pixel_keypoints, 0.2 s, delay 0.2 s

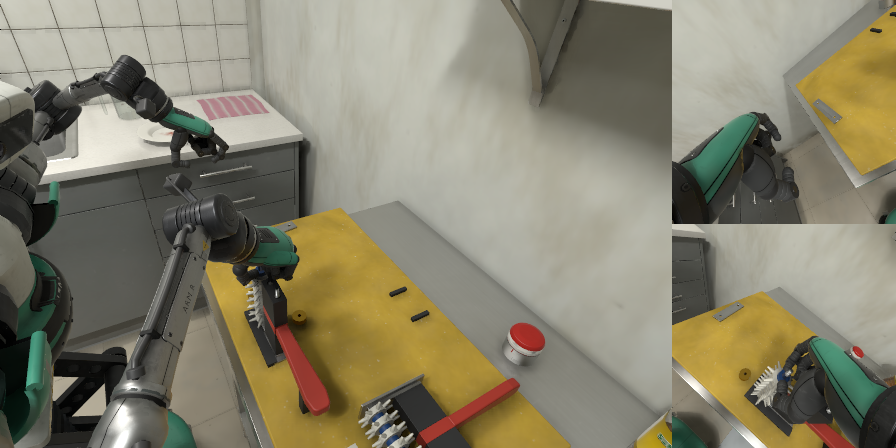R -123 86 618, -19 70 69, 72 -37 58, 4, tips 18 33 106, 18 59 108, 7 44 67, -9 41 59, -22 41 54. L -300 -128 826, -5 80 59, -87 25 -42, 28, tips 16 -17 107, 16 -77 107, 6 -44 74, -10 -40 66, -22 -39 60. Base. Camera 613, 6 -80 -59

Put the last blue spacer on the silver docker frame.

R430499498419580496433568501t500497500i500502500m500500500r500500501l501500501 L356335500357416502375410498t500500500i500501500m500500500r500499499l501500500 B500500500
